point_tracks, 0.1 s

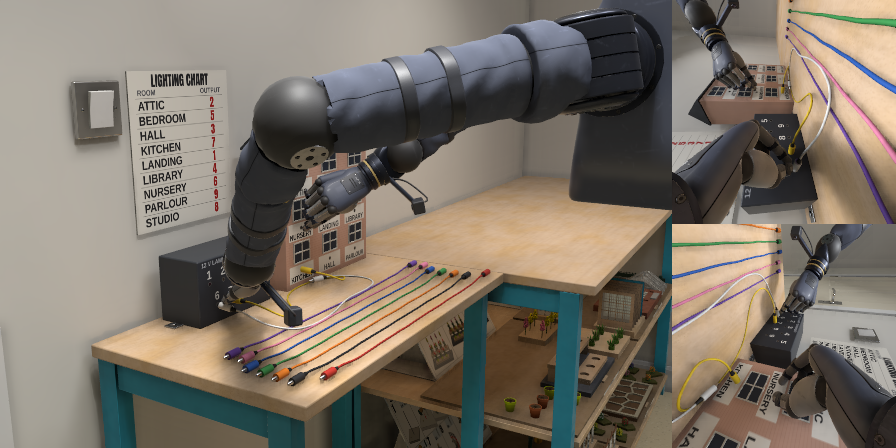R -46 1 1393, -64 53 55, -55 18 -81, 2, tips 15 34 125, 16 60 125, 6 43 74, -10 40 66, -22 39 60. L -176 122 1206, -59 52 61, -47 39 -79, 0, tips 14 -42 124, 17 -53 125, 6 -45 65, -10 -42 58, -21 -41 52. Base. Camera 1199, -1 -98 -21
0: (351.8, 188.9, 1.327)
1: (314.3, 222.5, 1.402)
2: (307.6, 224.6, 1.384)
3: (0.015, 0.034, 0.125)
4: (0.016, 0.060, 0.125)
5: (0.006, 0.043, 0.074)
6: (-0.010, 0.040, 0.066)
7: (-0.022, 0.039, 0.060)
10: (268.1, 261.0, 1.133)
11: (225.8, 299.1, 1.198)
12: (232.9, 293.5, 1.214)
13: (0.014, -0.042, 0.124)
14: (0.017, -0.053, 0.125)
15: (0.006, -0.045, 0.065)
16: (-0.010, -0.042, 0.058)
17: (-0.021, -0.041, 0.052)
base: (0.000, 0.000, 0.000)

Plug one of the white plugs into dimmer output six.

3: (0.015, 0.034, 0.124)
4: (0.015, 0.060, 0.125)
7: (-0.021, 0.039, 0.060)
10: (273.5, 263.2, 1.129)
11: (230.8, 301.2, 1.194)
12: (237.9, 295.6, 1.210)
13: (0.016, -0.054, 0.119)
14: (0.019, -0.041, 0.120)
15: (0.006, -0.045, 0.064)
16: (-0.010, -0.043, 0.057)
